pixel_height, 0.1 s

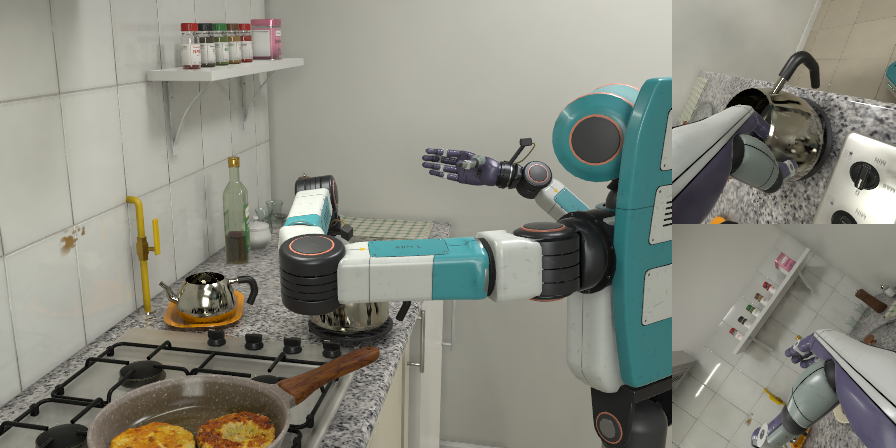R 247 293 1675, -82 -17 -54, -54 -7 84, 93, tips 15 -10 122, 21 103 119, 4 105 123, -13 105 119, -28 101 98. L -11 512 1390, -26 96 -8, -65 -24 -72, 0, tips 16 -40 122, 21 -55 121, 4 -51 122, -13 -52 119, -27 -59 108. Camera 616, 0 26 97, 100 1 0

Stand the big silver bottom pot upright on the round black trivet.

R444158323 L333291106501500500500t500501500i500499500m500499500r500499500l500499500
